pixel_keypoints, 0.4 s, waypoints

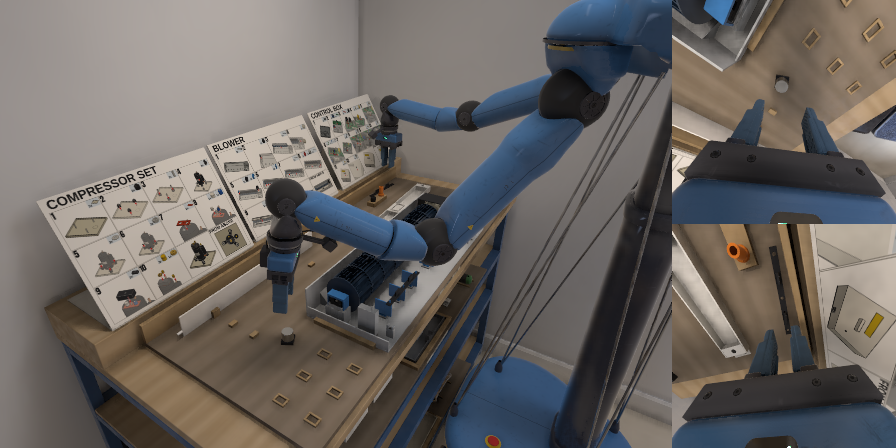R 205 -239 1643, 3 89 46, -77 -27 57, 22. L -109 153 865, -8 89 45, -9 44 -89, 54. Base. Camera 666, -2 -89 -46

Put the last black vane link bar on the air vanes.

R555375506557422507545417510 L447553519444642520451609518 B500500500
